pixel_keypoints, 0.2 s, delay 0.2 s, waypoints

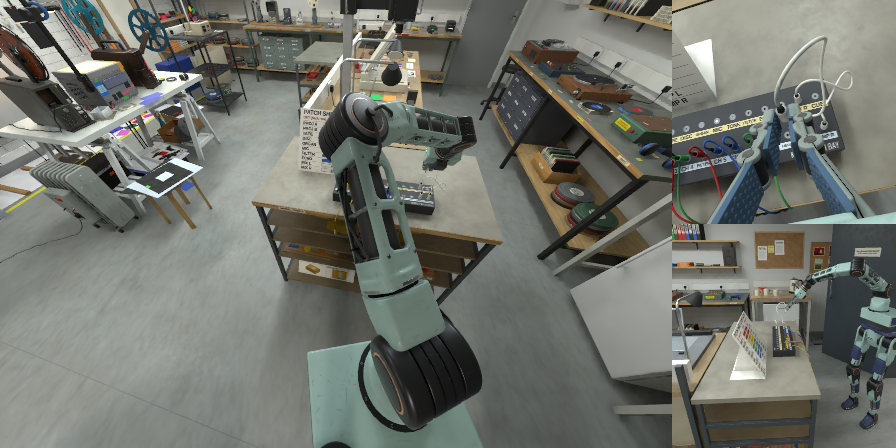R 350 -217 843, 13 3 99, 98 16 -14, 10. Base. Camera 1594, 0 -65 -76

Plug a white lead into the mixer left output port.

R596388545585403538590404540 B500500500
